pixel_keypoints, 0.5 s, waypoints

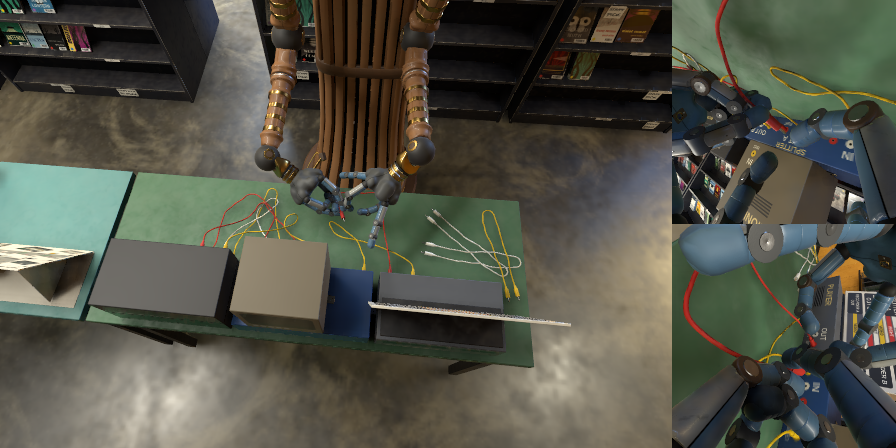R 13 -48 1316, 81 57 16, -25 59 -77, 0, tips 0 15 156, 10 0 179, 0 -24 111, -10 0 178. L 57 -39 1280, -65 59 47, 69 21 69, 26, tips 0 22 163, 146 0 157, 0 -23 163, -137 0 165. Base. Camera 2061, -3 -41 -91

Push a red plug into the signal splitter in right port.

R477441488504475498502480498t500504497i485501490m500498502r516500490 L553445487531479497519473493t500500500i501500500m500500500r491500492
